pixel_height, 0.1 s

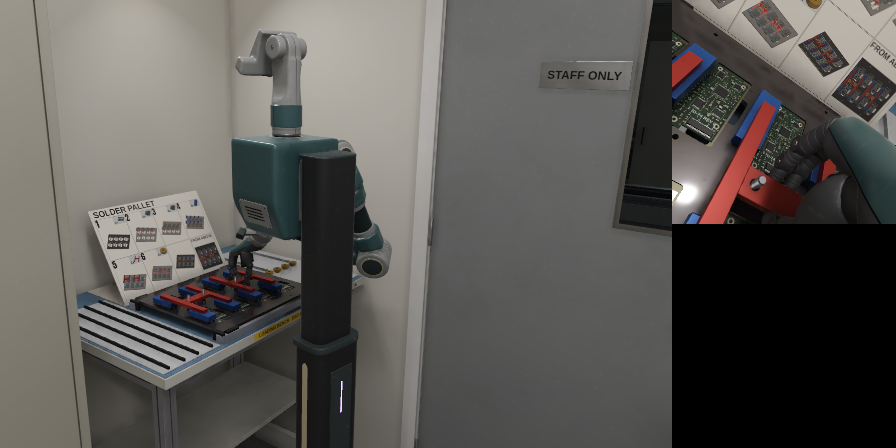R -277 609 1633, -2 100 -5, -81 2 59, 21, tips 14 27 124, 24 63 125, 6 64 125, -10 43 56, -22 42 51. Base. Camera 669, 1 26 97, 100 -2 0

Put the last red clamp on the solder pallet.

R240277058500500500501t500499500i500501500m500501500r500500500l501499501 B500500500
